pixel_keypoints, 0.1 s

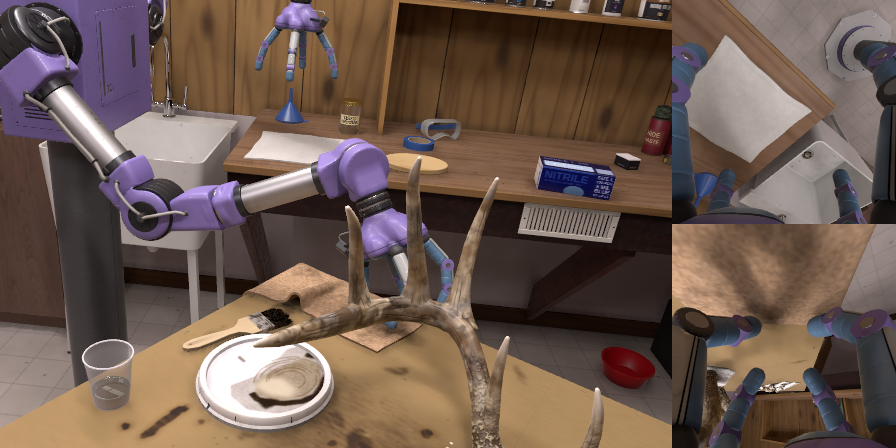R 139 148 1016, 37 93 0, 93 -37 2, 74, tips 0 -47 179, 47 0 179, 0 47 179, -47 0 179. L -113 -445 1676, -9 91 41, -10 40 -91, 195, tips 0 110 179, 110 0 179, 0 -110 179, -110 0 179. Camera 583, 9 -91 -41

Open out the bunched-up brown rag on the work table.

R554543504553653503605621503t500500500i500500500m500500500r500500500
